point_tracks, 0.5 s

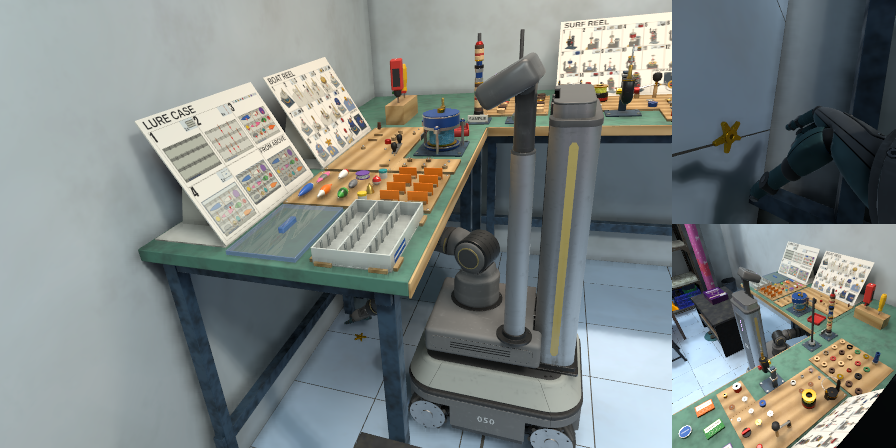R 87 383 1882, -4 41 91, -98 18 -12, 60, tips 13 -11 103, 13 88 104, 5 36 62. Base. Camera 1223, -11 -90 -42
0: (359.5, 312.1, 1.773)
1: (366.6, 317.3, 1.887)
2: (347.0, 321.4, 1.877)
3: (0.013, -0.011, 0.103)
4: (0.013, 0.088, 0.104)
5: (0.005, 0.036, 0.062)
base: (0.000, 0.000, 0.000)

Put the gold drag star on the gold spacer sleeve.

0: (360.2, 316.9, 1.784)
1: (365.0, 322.2, 1.897)
2: (350.1, 325.4, 1.889)
3: (0.013, 0.003, 0.104)
4: (0.013, 0.074, 0.105)
